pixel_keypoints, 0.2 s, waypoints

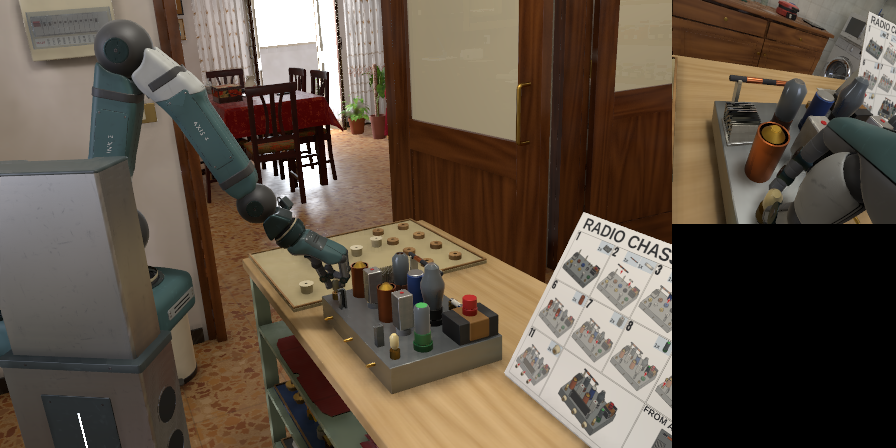R 1 119 1263, 20 78 59, 92 6 -38, 3, tips 11 33 125, 18 56 125, 6 45 69. Base. Camera 1422, -8 -94 -32

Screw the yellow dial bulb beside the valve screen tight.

R487518500495585499502586501t507505498i499496498m500500499
